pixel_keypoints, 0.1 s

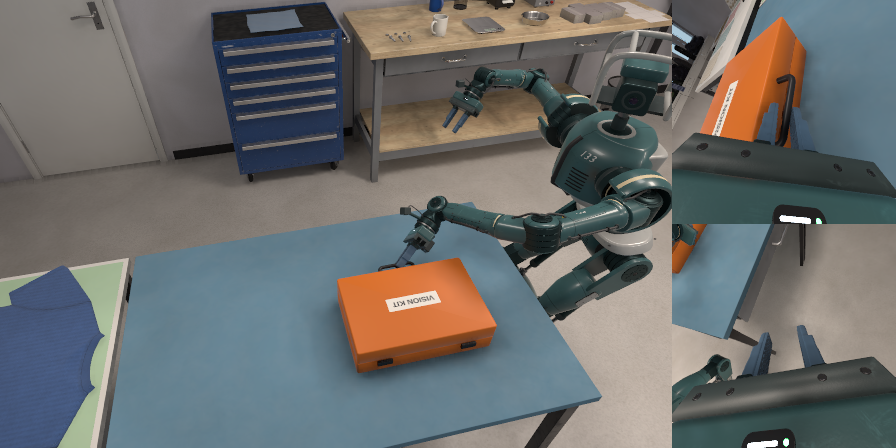R 421 -356 1651, -54 82 18, -61 -53 58, 36. L 185 117 1304, -60 78 -17, -12 13 98, 18. Base. Camera 1857, -3 -73 -69

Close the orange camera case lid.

R632312500619359500607350500 L586508500562558501565556501 B500500500
